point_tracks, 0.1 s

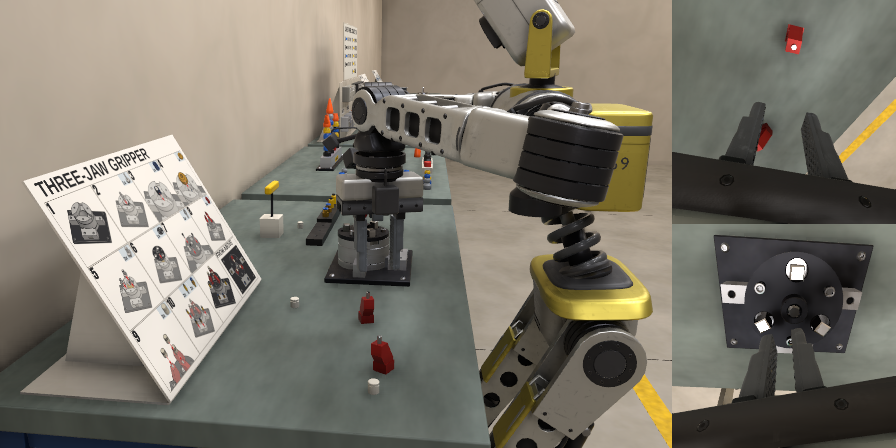R 75 -21 1175, 0 97 26, -14 -26 96, 16. L 59 51 877, 1 96 26, 99 -5 16, 36. Base. Camera 1257, 0 -97 -26
0: (376.0, 148.0, 1.144)
1: (377.2, 214.3, 1.158)
2: (373.3, 209.7, 1.192)
10: (378.4, 175.1, 0.846)
11: (396.7, 258.5, 0.882)
12: (357.7, 260.9, 0.873)
base: (0.000, 0.000, 0.000)

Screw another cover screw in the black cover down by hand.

0: (373.5, 148.2, 1.142)
1: (378.6, 214.2, 1.159)
2: (367.1, 210.3, 1.188)
10: (378.5, 175.0, 0.846)
11: (396.8, 258.4, 0.882)
12: (357.8, 260.8, 0.873)
